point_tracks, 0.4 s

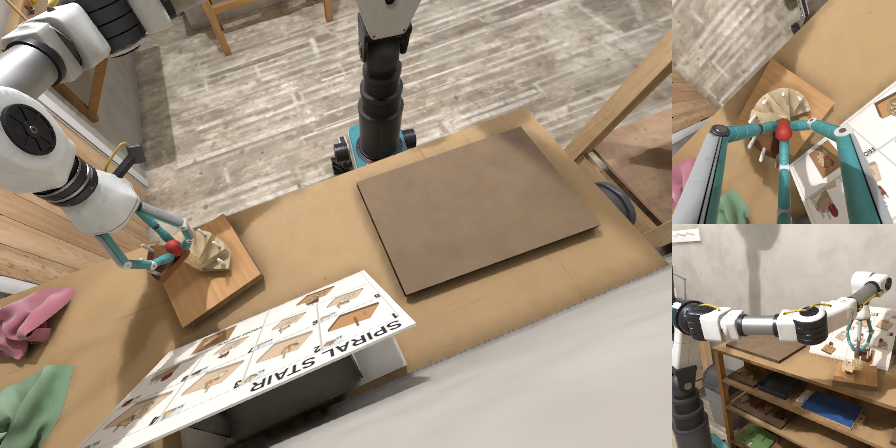R -291 42 546, 10 43 90, 62 68 -39, 20, tips 0 -17 199, 14 8 199, -14 9 199. Base. Camera 621, -10 -43 -90
0: (124.7, 216.5, 0.438)
1: (168.3, 238.3, 0.554)
2: (177.5, 254.3, 0.538)
3: (0.000, -0.017, 0.199)
4: (0.014, 0.008, 0.199)
5: (-0.014, 0.009, 0.199)
base: (0.000, 0.000, 0.000)

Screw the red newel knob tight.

0: (125.1, 217.4, 0.439)
1: (168.1, 236.7, 0.557)
2: (178.1, 257.3, 0.537)
3: (0.000, -0.022, 0.199)
4: (0.019, 0.011, 0.199)
5: (-0.018, 0.011, 0.199)
